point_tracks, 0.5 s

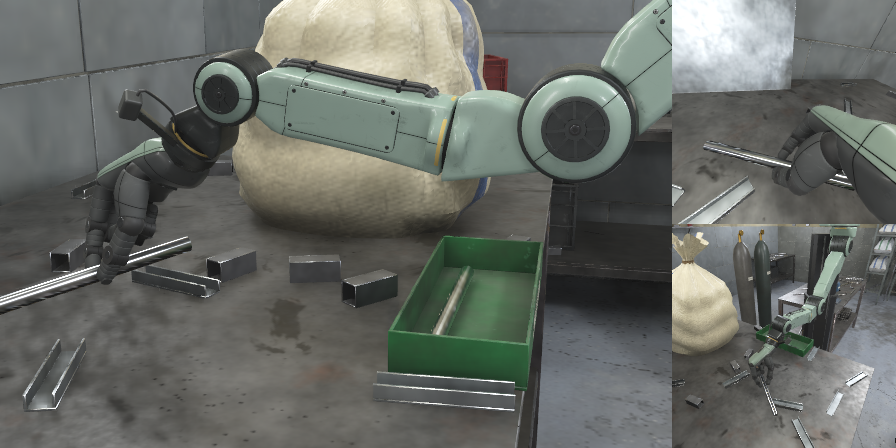R -266 46 926, -33 94 -1, -59 -20 78, 5, tips 19 39 148, 22 71 150, 8 54 76, -14 52 67. Camera 373, -1 -96 -26
0: (135.5, 163.6, 0.927)
1: (104.4, 265.8, 0.916)
2: (96.4, 260.8, 0.935)
3: (0.019, 0.039, 0.148)
4: (0.022, 0.071, 0.150)
5: (0.008, 0.054, 0.076)
6: (-0.014, 0.052, 0.067)

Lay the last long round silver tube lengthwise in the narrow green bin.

0: (227.5, 147.8, 0.941)
1: (200.6, 248.7, 0.927)
2: (190.1, 245.1, 0.941)
3: (0.023, 0.064, 0.139)
4: (0.026, 0.046, 0.139)
5: (0.008, 0.053, 0.077)
6: (-0.014, 0.051, 0.068)
